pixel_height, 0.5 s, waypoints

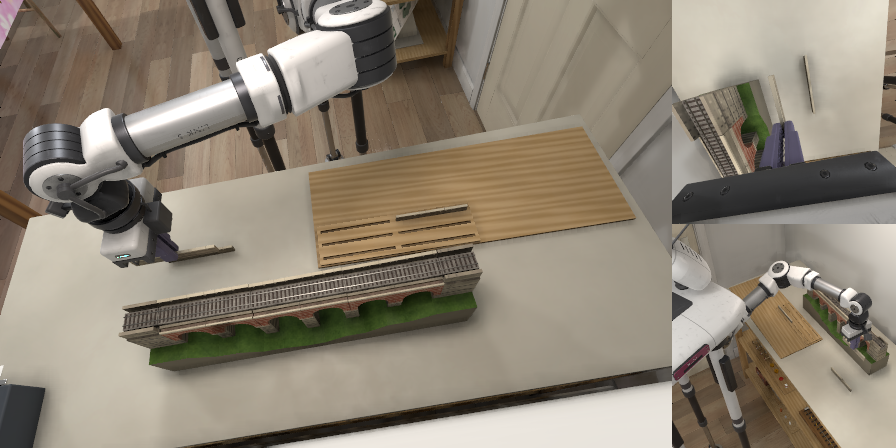R -326 504 243, -1 100 0, -14 0 99, 4. Base. Camera 670, -10 87 48, 99 12 0

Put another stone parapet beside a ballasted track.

R182295211500500500501 B500500500
